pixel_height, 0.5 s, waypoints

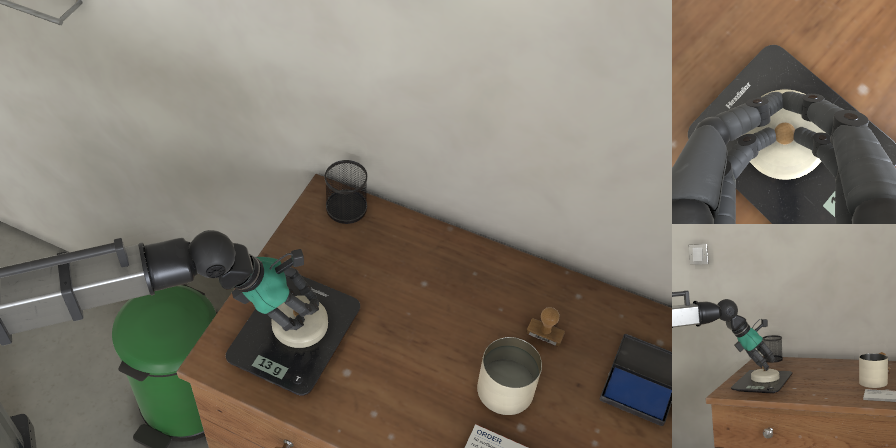R -82 1365 906, 54 83 15, 27 0 -96, 0, tips 18 -6 145, 18 4 145, -18 16 146, -18 -15 146. Camera 1438, -2 78 62, 100 2 0

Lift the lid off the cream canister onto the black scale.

R303304073t500513493i500480489m500479490r500522490
